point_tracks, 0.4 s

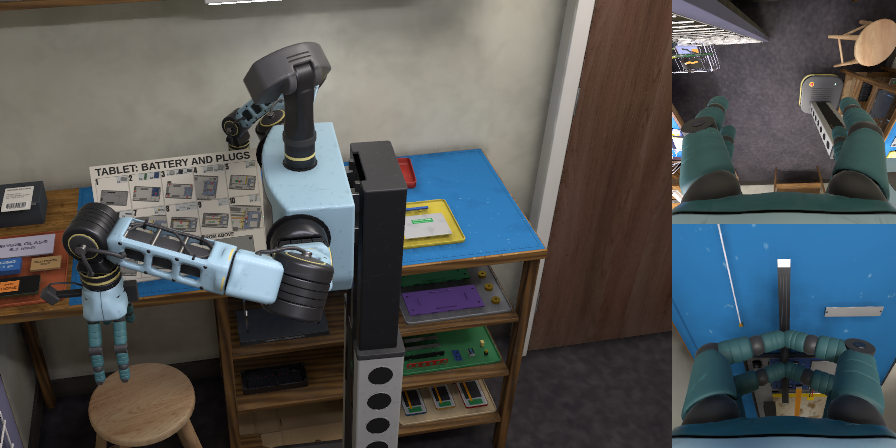R -274 -99 2450, -1 81 58, 18 58 -80, 0, tips 19 -5 108, 19 5 109, -19 5 109, -19 -5 108. L -349 191 1333, 0 81 59, -13 -58 80, 112, tips 19 66 131, 19 -66 131, -19 -66 131, -19 66 131. Base. Camera 2227, 1 -81 -59
0: (238.5, 153.3, 2.380)
1: (240.5, 187.0, 2.458)
2: (241.1, 190.7, 2.442)
3: (0.019, -0.005, 0.108)
4: (0.019, 0.005, 0.109)
5: (-0.019, 0.005, 0.109)
6: (-0.019, -0.005, 0.108)
10: (102.4, 285.5, 1.263)
11: (117.3, 315.6, 1.386)
12: (111.0, 373.7, 1.280)
13: (0.019, 0.066, 0.131)
14: (0.019, -0.066, 0.131)
15: (-0.019, -0.066, 0.131)
16: (-0.019, 0.066, 0.131)
base: (0.000, 0.000, 0.000)

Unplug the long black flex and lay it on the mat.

0: (256.0, 150.4, 2.393)
1: (257.5, 183.9, 2.471)
2: (258.3, 187.6, 2.455)
3: (0.019, 0.004, 0.101)
4: (0.019, -0.011, 0.094)
5: (-0.019, -0.010, 0.094)
6: (-0.019, 0.010, 0.095)
10: (102.5, 285.4, 1.263)
11: (117.4, 315.6, 1.386)
12: (111.1, 373.7, 1.280)
